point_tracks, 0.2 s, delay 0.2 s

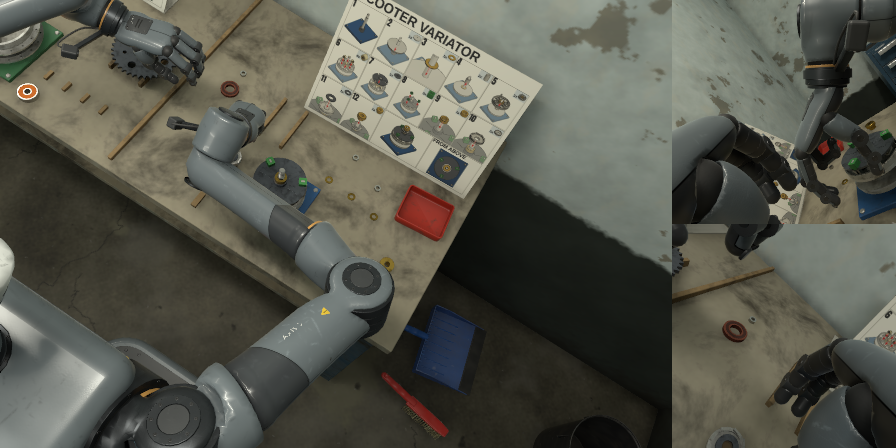R -195 -169 1135, -17 37 91, 36 -84 41, 54, tips 17 11 123, 27 82 125, 6 82 124, -13 40 67. L -290 -278 1073, 37 48 80, -89 -5 44, 31, tips 17 -23 123, 26 -70 124, 6 -71 125, -15 -71 121. Base. Camera 1106, 17 -38 -91
0: (238.3, 104.5, 1.025)
1: (229.0, 153.0, 1.120)
2: (245.0, 124.0, 1.150)
3: (0.017, 0.011, 0.123)
4: (0.027, 0.082, 0.125)
5: (0.006, 0.082, 0.124)
6: (-0.013, 0.040, 0.067)
10: (140.4, 27.9, 0.977)
11: (171.0, 76.5, 1.084)
12: (192.1, 74.6, 1.061)
13: (0.017, -0.023, 0.123)
14: (0.026, -0.070, 0.124)
15: (0.006, -0.071, 0.125)
16: (-0.015, -0.071, 0.121)
base: (0.000, 0.000, 0.000)

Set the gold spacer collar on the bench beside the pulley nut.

0: (258.2, 106.4, 0.981)
1: (246.8, 156.8, 1.074)
2: (262.9, 126.7, 1.105)
3: (0.016, 0.011, 0.123)
6: (-0.013, 0.040, 0.066)
10: (140.6, 28.0, 0.977)
11: (171.3, 76.6, 1.084)
12: (192.1, 74.7, 1.061)
13: (0.017, -0.023, 0.124)
15: (0.006, -0.070, 0.125)
